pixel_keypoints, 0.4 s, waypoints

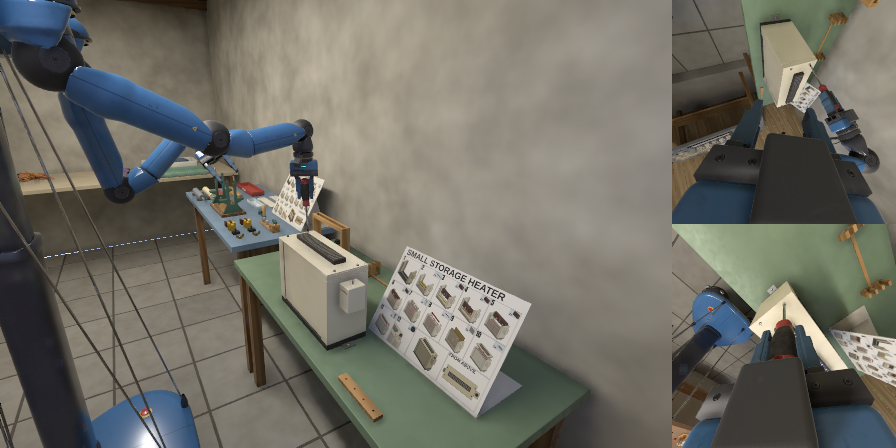R -109 -103 1259, 2 94 34, 100 -4 4, 33. L -393 -180 1280, 64 77 -4, 75 -62 24, 58. Base. Camera 708, 0 -95 -32

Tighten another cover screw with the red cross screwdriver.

R467406502466456508471457497 L371387500 B500500500
